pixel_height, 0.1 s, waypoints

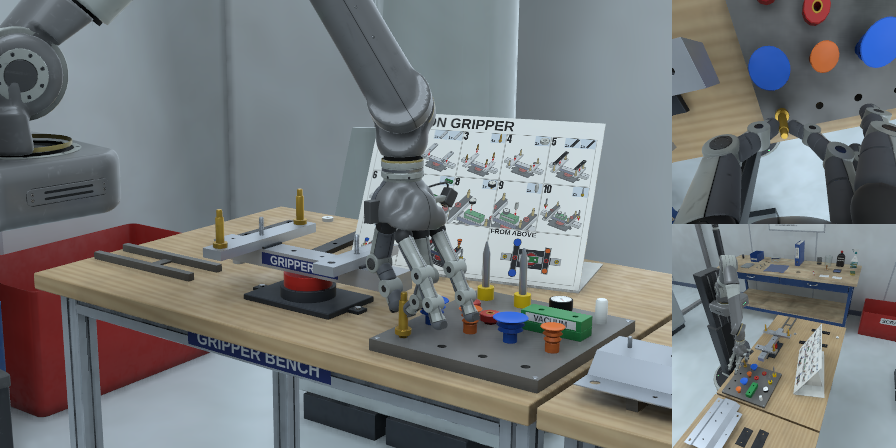R 94 481 1526, 2 100 -3, 60 -4 -80, 8, tips 0 -17 175, 30 105 172, 0 14 177, -30 106 170. Base. Camera 555, 0 24 97, 100 1 0

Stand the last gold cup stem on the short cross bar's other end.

R402289089500500500492t500512495i500499501m500482491r500494504 B500500500
